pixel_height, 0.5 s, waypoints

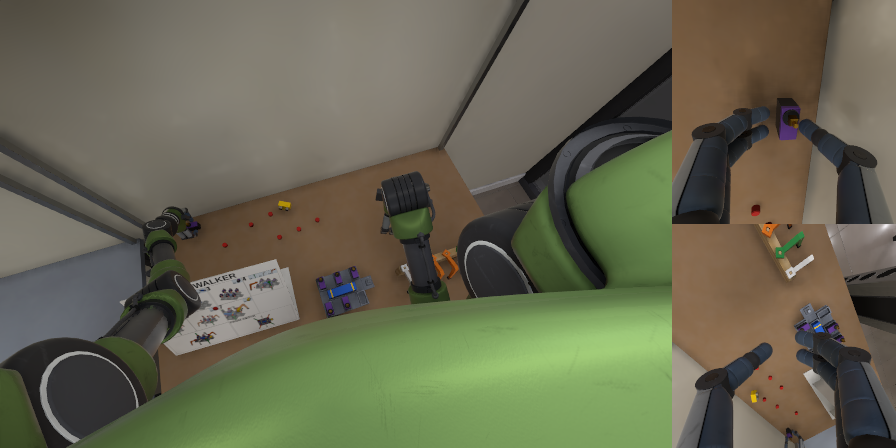R 145 687 289, 2 99 -13, -15 -12 -98, 25, tips 0 -22 146, 12 21 147, -12 21 147. L -555 966 387, -5 98 20, -22 -20 95, 32, tips 0 25 146, 12 -24 147, -12 -24 147. Base. Camera 1006, 0 93 38, 100 0 0

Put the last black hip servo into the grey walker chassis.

R387220319500500500501t500500500i500500499m500500499 L191225034500499501481t500490500i500510500m500510500 B500500500
